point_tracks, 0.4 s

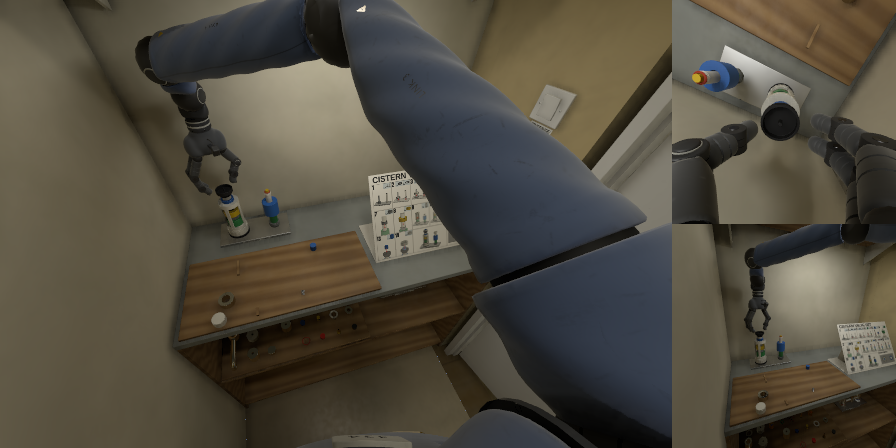R -376 -135 819, -3 71 70, -79 42 -46, 62, tips 0 -43 176, 15 41 178, -15 42 178. Camera 1541, 0 -71 -70
0: (206.1, 146.7, 0.735)
1: (230.7, 176.8, 0.838)
2: (205.2, 185.5, 0.800)
3: (0.000, -0.043, 0.176)
4: (0.015, 0.041, 0.178)
5: (-0.015, 0.042, 0.178)

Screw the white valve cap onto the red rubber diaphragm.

0: (201.4, 159.0, 0.688)
1: (228.2, 189.3, 0.791)
2: (200.8, 198.7, 0.755)
3: (0.000, -0.043, 0.177)
4: (0.015, 0.042, 0.178)
5: (-0.015, 0.041, 0.178)
